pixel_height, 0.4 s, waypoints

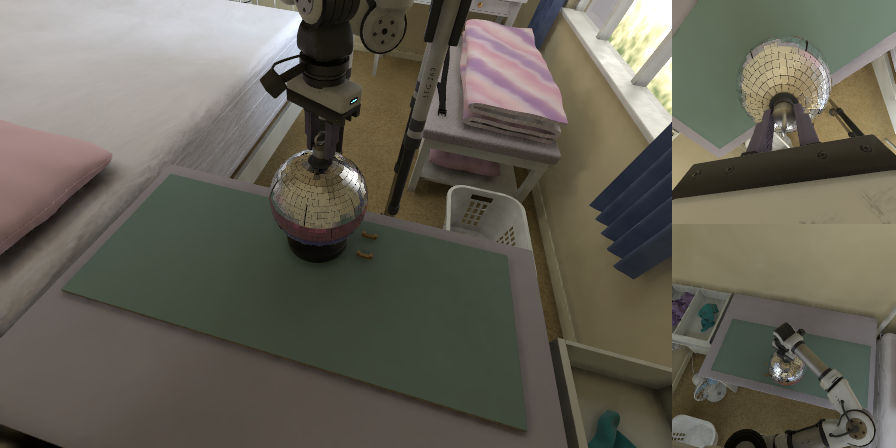R -4 332 455, 0 100 0, -78 0 62, 29. Base. Camera 604, 5 76 64, 100 -7 0

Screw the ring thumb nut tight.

R320145272500500500516 B500500500
